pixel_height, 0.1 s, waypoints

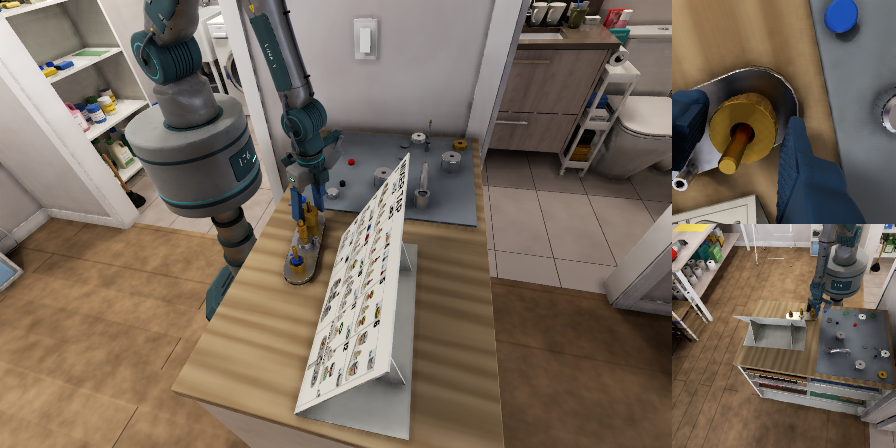R -94 566 644, 0 100 -1, 72 1 69, 54. Base. Camera 615, -6 70 71, 100 8 0

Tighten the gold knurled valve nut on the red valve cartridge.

R314205049500457500500 B500501500
